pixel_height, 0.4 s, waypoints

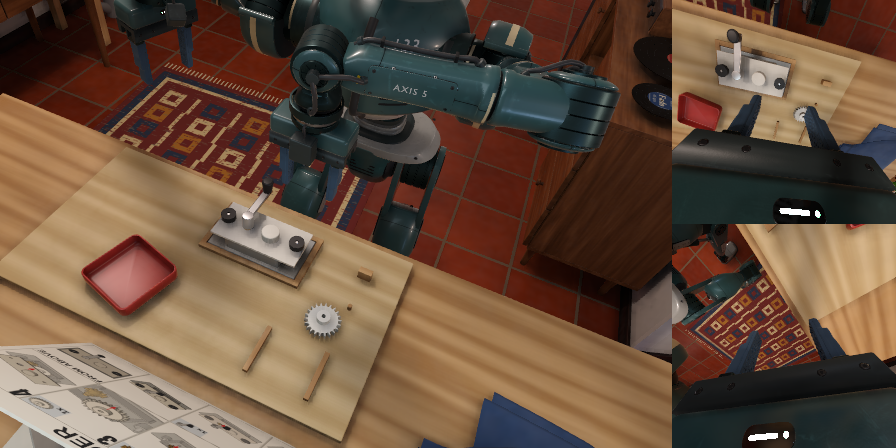R -227 501 725, 0 100 0, -69 0 -73, 67. L 19 538 520, 0 100 0, 92 0 -39, 61. Base. Camera 737, 8 77 63, 99 -11 0

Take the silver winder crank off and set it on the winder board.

R162074214500545500495 L286185176500500500496
